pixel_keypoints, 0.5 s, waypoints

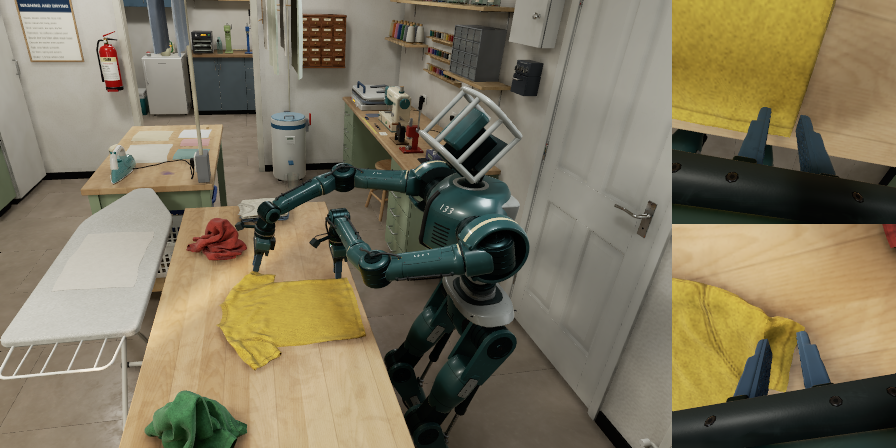R -279 144 1601, -27 88 40, -19 -45 87, 28. L 5 166 1582, -2 89 45, -16 -45 88, 28. Base. Camera 1790, 2 -89 -46

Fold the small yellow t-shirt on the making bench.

R427527507420576506419566506 L501535508499574508502585508 B500500500
